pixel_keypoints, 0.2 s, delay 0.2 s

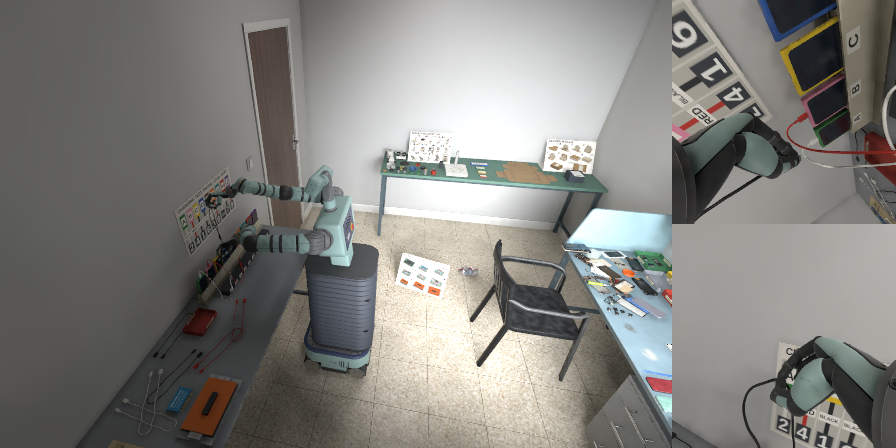R -635 -77 1663, -38 91 -16, -92 -39 -2, 0, tips 15 32 91, 16 43 92, 6 37 54. L -630 176 1815, -20 78 -60, 98 11 -18, 0, tips 13 -33 104, 18 -40 105, 3 -45 105. Base. Camera 2147, -1 -83 -55

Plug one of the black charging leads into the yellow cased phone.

R384444500t500505497i500496498m500500501 L394520500t501501499i501500500m500498499 B500500500
